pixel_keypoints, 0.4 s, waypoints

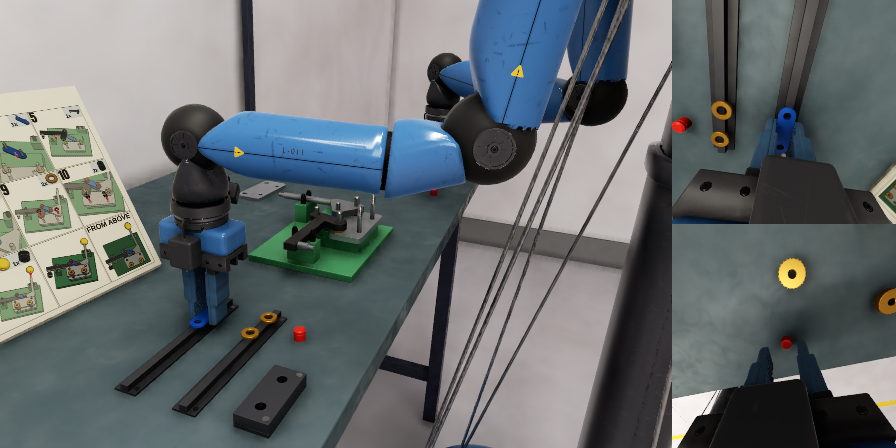R 222 -110 1178, -3 93 37, 43 -33 84, 32. L -165 110 677, -3 93 37, -92 -17 34, 19. Base. Camera 379, 3 -93 -37

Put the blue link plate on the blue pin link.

R603345499 L365480491360606491383615493 B500500500
